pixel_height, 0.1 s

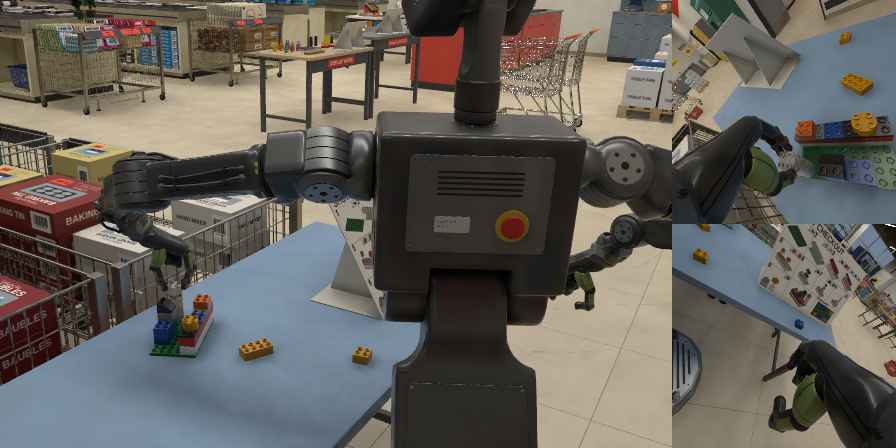R 491 646 1271, 0 100 0, -69 0 73, 26, tips 16 18 106, 16 76 108, 6 43 74, -10 40 67, -21 39 60. L -340 652 1353, 2 100 -1, -89 1 -46, 23, tips 14 -27 124, 24 -65 126, 7 -66 125, -11 -43 56, -22 -42 51. Base. Camera 748, 1 35 94, 100 -2 0

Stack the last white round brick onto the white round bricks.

R564305102500500500501t501499500m500500500r500500500l499501499 L174284093499499499485t503469488i497517494m499514494r500500500l501500500 B500500500
